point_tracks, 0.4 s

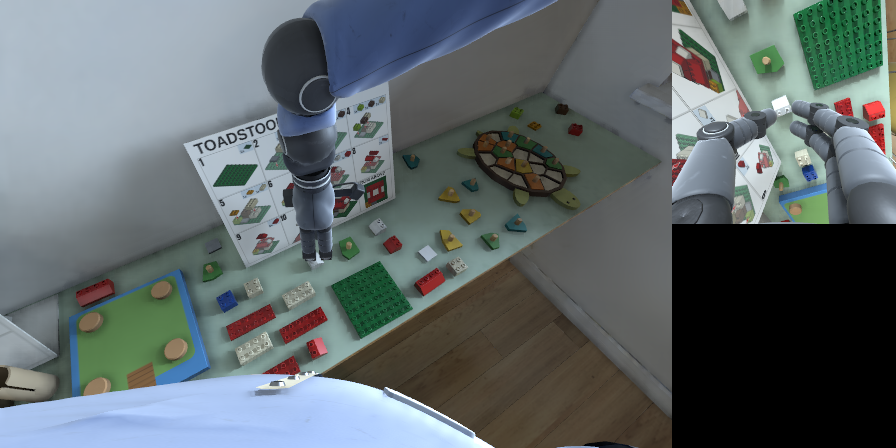R -37 35 608, 0 59 81, 6 81 -58, 18, tips 0 -21 177, 15 19 178, -15 19 178. Base. Camera 614, 0 -58 -82
0: (313.3, 202.6, 0.510)
1: (316.7, 232.4, 0.619)
2: (317.2, 247.7, 0.597)
3: (0.000, -0.021, 0.177)
4: (0.015, 0.019, 0.178)
5: (-0.015, 0.019, 0.178)
base: (0.000, 0.000, 0.000)

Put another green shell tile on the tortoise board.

0: (267.1, 221.5, 0.488)
1: (278.9, 249.0, 0.596)
2: (277.9, 265.6, 0.574)
3: (0.000, -0.021, 0.176)
